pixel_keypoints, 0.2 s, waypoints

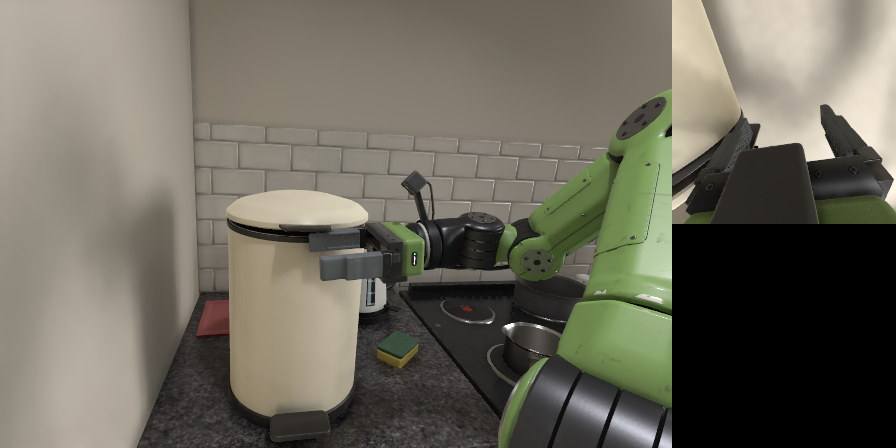R -17 39 474, -98 7 -18, 19 25 -95, 94. Camera 494, 6 -97 -24

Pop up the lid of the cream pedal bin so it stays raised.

R573494470481485488489521483
